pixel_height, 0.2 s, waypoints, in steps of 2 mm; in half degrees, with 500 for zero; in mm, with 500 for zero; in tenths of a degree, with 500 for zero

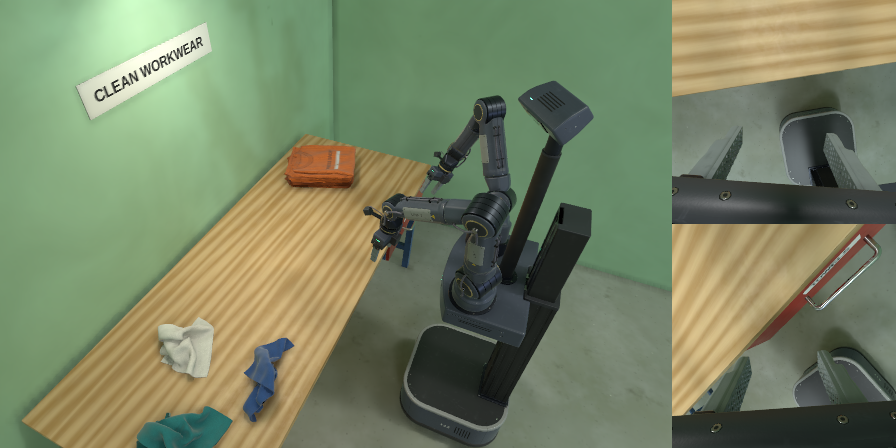R 411 1235 1558, -45 89 -9, 81 45 39, 65. L 150 1093 1048, -13 98 11, 63 0 78, 80. Base. Camera 2184, 0 68 73, 100 1 0

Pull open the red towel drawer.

R430192464497511510497 L380249545 B500500500
